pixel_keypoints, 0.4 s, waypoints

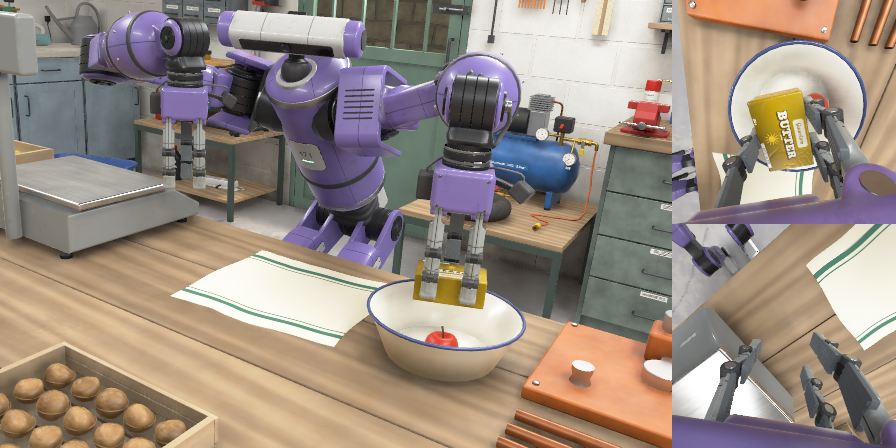R -284 -95 1230, -7 95 31, 16 32 -93, 65. L 162 77 928, -8 95 31, -19 29 -94, 61. Camera 1264, 7 -95 -31

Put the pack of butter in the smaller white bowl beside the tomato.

R350329500 L618504514606637519608606508
